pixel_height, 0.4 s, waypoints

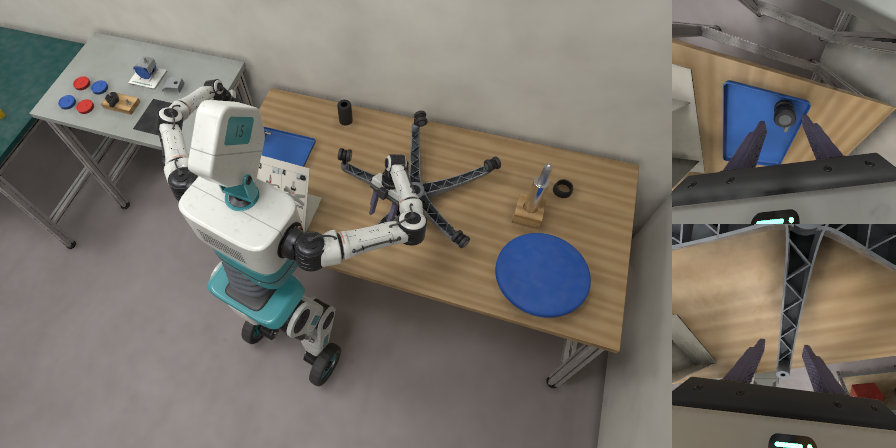R 13 1686 986, -23 94 -25, 74 0 -67, 70. L -531 1709 1489, 34 94 3, -9 0 100, 66. Base. Camera 1806, -8 87 50, 100 9 0

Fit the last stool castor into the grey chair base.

R381218120500496500500 L251127083500500500500 B500500500
